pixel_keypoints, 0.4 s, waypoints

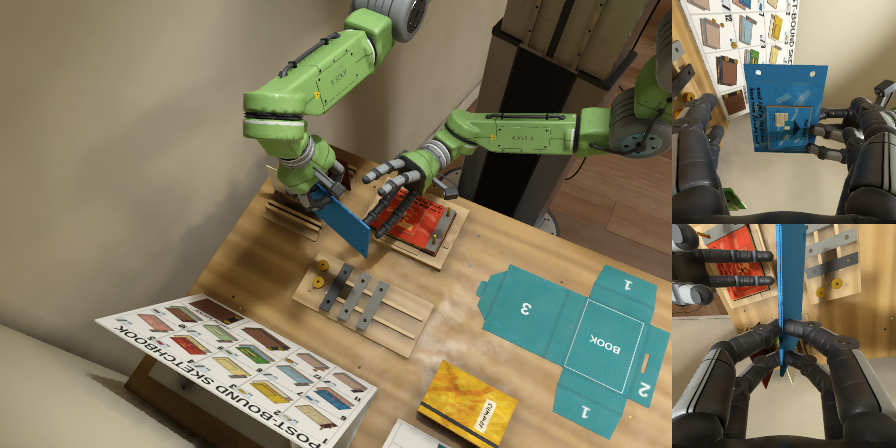R -25 -59 903, 22 33 92, -67 73 -9, 0, tips 19 -5 146, 18 7 145, -18 6 145, -18 -6 146. L 72 -31 943, -72 61 -33, -3 -50 -86, 126, tips 18 74 146, 18 -74 147, -18 -74 146, -18 74 147. Base. Camera 1014, -9 -45 -89

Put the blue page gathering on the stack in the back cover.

R466404500t500529480i500458466m500460469r500541465 L561448480516473478514532475t500498501i500501500m500502501r500498501 B500500500
